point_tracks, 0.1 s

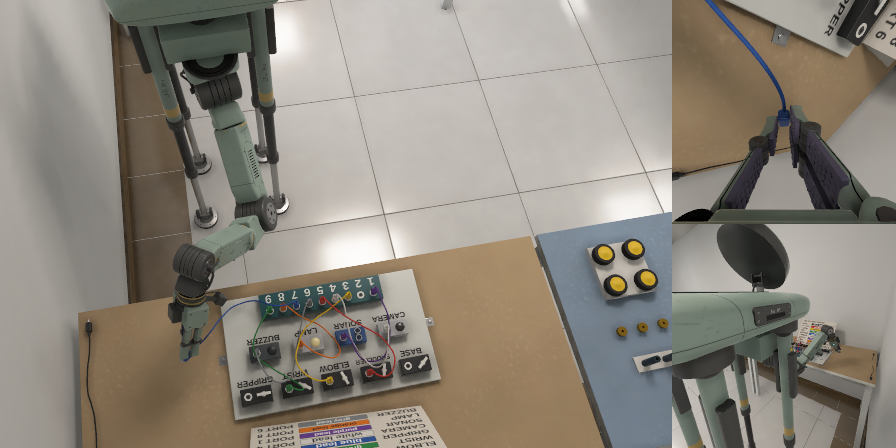R -349 290 1403, -18 85 50, 55 51 -66, 13. Base. Camera 1533, 6 -40 -92
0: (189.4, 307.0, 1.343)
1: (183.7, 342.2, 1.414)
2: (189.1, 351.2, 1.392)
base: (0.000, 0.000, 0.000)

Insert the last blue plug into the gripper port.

0: (191.7, 304.1, 1.322)
1: (190.3, 341.1, 1.392)
2: (191.4, 347.2, 1.376)
